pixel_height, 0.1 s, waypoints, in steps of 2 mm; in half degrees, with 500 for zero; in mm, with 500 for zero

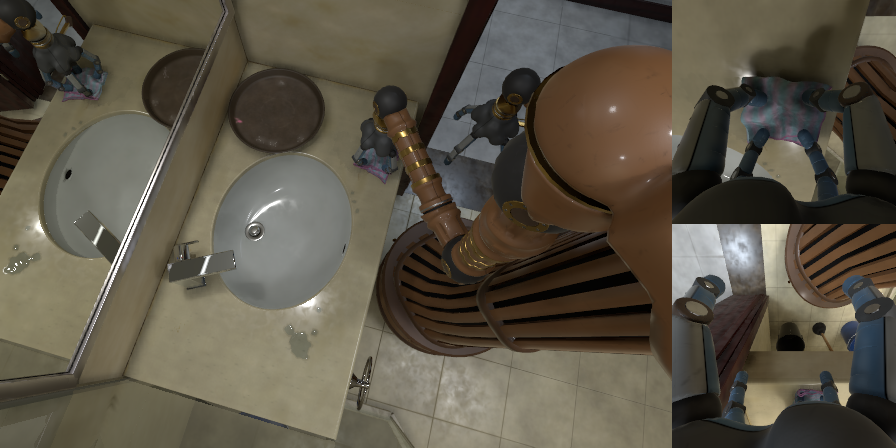R 433 1080 562, 0 100 0, -87 0 -50, 195, tips 0 -110 179, 109 0 179, 0 109 179, -109 0 179. L 136 1133 553, 0 100 0, 87 0 49, 74, tips 0 48 178, 45 -1 179, 1 -46 178, -47 -1 178. Camera 1955, 1 96 28, 100 -1 0

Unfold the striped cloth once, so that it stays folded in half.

R477143438i500500500m500500500r500500500 L377151424500500499501t500501500i501500501m499500500r497501501
